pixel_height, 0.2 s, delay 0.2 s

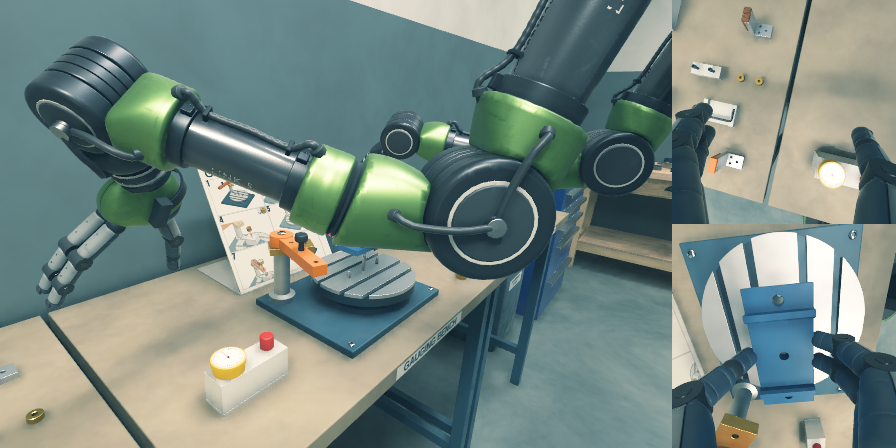R 74 286 784, 0 100 -1, 75 -1 -66, 50, tips 0 -34 145, 12 33 146, -12 33 146. L -260 217 438, -41 90 13, 55 13 83, 126, tips 0 75 145, 12 -74 147, -12 -74 147. Base. Camera 427, 1 31 95, 100 -3 0

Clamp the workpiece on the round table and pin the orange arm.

R365239135500500500485t500523494i500480495m500480495 L120273210
